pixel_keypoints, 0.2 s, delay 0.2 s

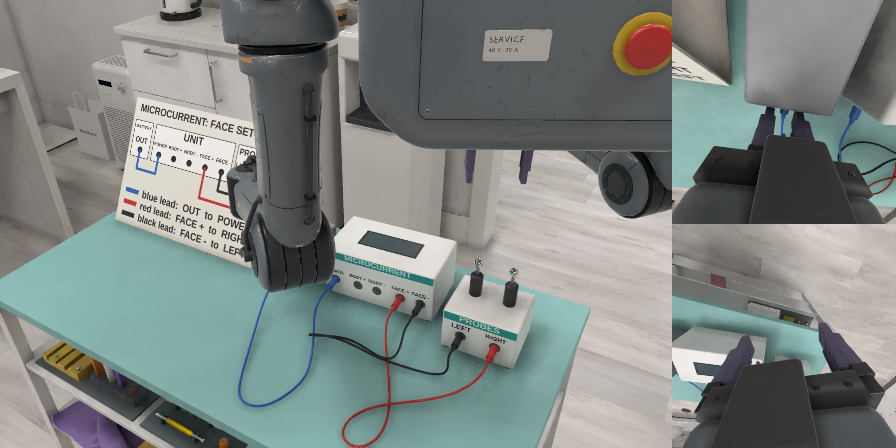R 316 -96 1177, 4 84 55, 99 2 -10, 94. L -109 78 1181, 8 79 61, 84 28 -47, 26. Base. Camera 1549, -4 -84 -55

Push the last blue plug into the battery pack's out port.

R665342500 L403458474423540475404529475 B500500500
